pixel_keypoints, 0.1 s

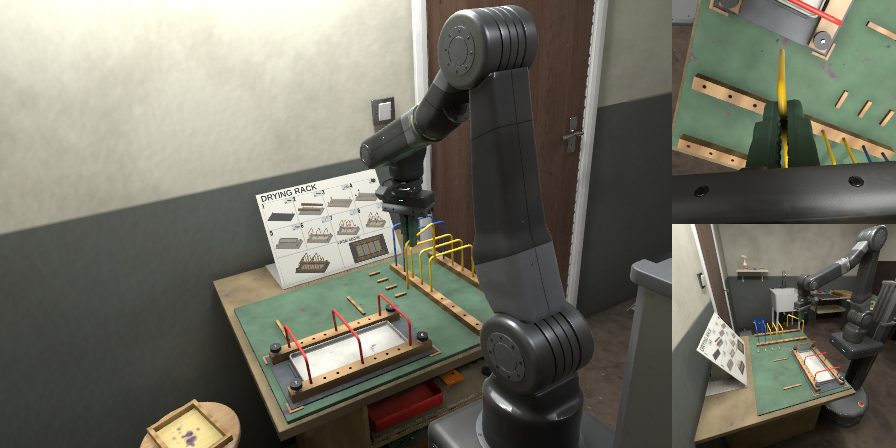R 172 38 1076, 11 92 38, -79 -15 60, 5. Base. Camera 690, -10 -92 -37

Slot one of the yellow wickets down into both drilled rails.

R551463466557538471550537464 B500500500
